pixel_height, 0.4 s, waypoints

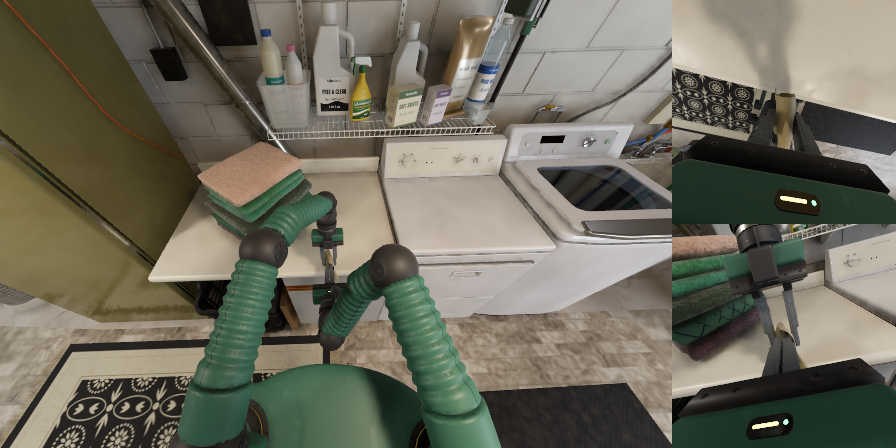R -36 732 421, -5 25 97, 100 0 5, 2. L -38 750 457, 2 97 -25, 100 0 5, 30. Base. Head 4 49. Camera 837, -1 76 65, 100 2 0

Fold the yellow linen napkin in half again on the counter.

R328266105500500500498 L328261084500500500471 B500500500
